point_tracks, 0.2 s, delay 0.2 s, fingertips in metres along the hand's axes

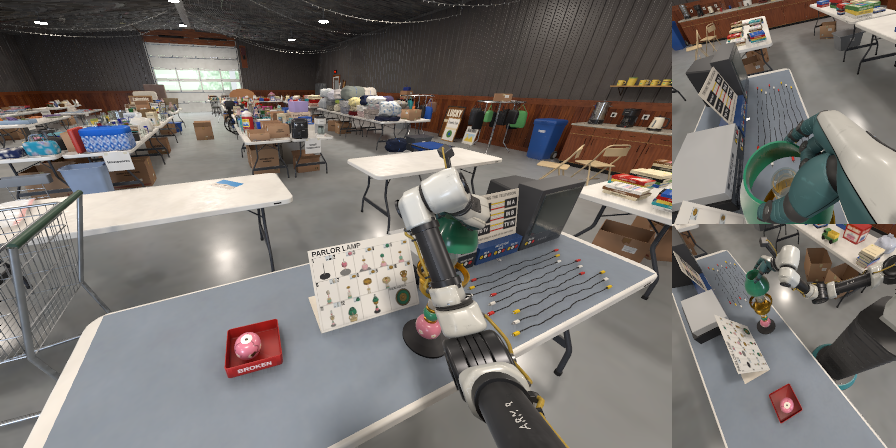R 320 -22 678, 3 28 96, 100 2 -3, 52, tips 15 2 125, 15 93 127, 6 45 63, -10 42 56, -22 41 51. Base. Camera 1530, 0 -88 -47
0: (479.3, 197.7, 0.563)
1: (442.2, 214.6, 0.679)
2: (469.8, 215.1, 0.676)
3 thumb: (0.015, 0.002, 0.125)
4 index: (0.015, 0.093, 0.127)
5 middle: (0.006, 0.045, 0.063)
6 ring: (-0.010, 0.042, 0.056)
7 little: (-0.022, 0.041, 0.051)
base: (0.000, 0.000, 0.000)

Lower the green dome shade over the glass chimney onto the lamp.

0: (470.1, 229.5, 0.600)
1: (439.1, 240.5, 0.716)
2: (459.8, 240.9, 0.714)
3 thumb: (0.016, 0.023, 0.125)
4 index: (0.016, 0.072, 0.127)
6 ring: (-0.011, 0.042, 0.056)
7 little: (-0.021, 0.041, 0.052)
